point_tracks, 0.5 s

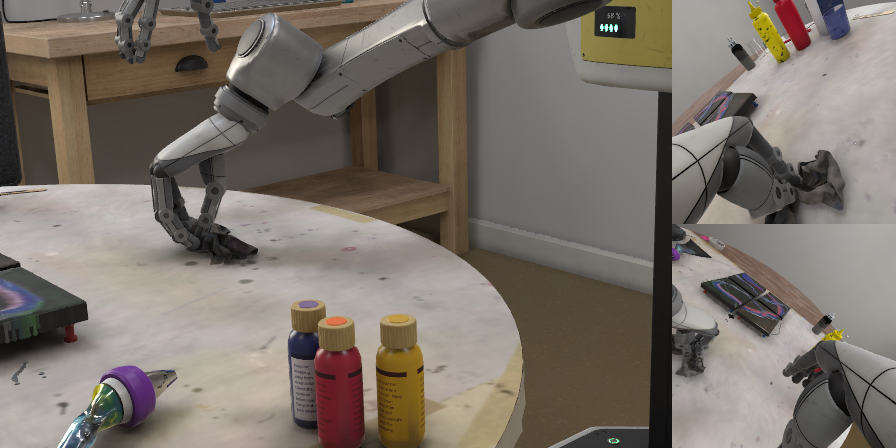R -211 -235 1440, 5 96 26, -78 20 -59, 104, tips 9 -10 133, 25 112 135, 7 113 135, -11 113 131. L -167 12 1274, 5 96 26, 99 -8 13, 0, tips 17 -43 134, 26 -56 136, 5 -53 136, -11 -52 131. Camera 357, -5 -96 -26
0: (168.1, -46.4, 1.408)
1: (215.6, 41.7, 1.477)
2: (134.8, 51.5, 1.404)
3: (0.009, -0.010, 0.133)
4: (0.025, 0.112, 0.135)
5: (0.007, 0.113, 0.135)
6: (-0.011, 0.113, 0.131)
10: (184.3, 132.4, 1.242)
11: (201.2, 232.3, 1.275)
12: (184.1, 233.8, 1.273)
13: (0.017, -0.043, 0.134)
14: (0.026, -0.056, 0.136)
15: (0.005, -0.053, 0.136)
16: (-0.011, -0.052, 0.131)

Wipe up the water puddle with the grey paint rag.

0: (168.3, -46.5, 1.408)
1: (215.6, 41.7, 1.476)
2: (134.8, 51.4, 1.403)
10: (172.7, 130.8, 1.259)
11: (189.5, 229.5, 1.292)
12: (172.4, 230.9, 1.289)
13: (0.020, -0.069, 0.123)
14: (0.021, -0.038, 0.129)
15: (0.005, -0.044, 0.131)
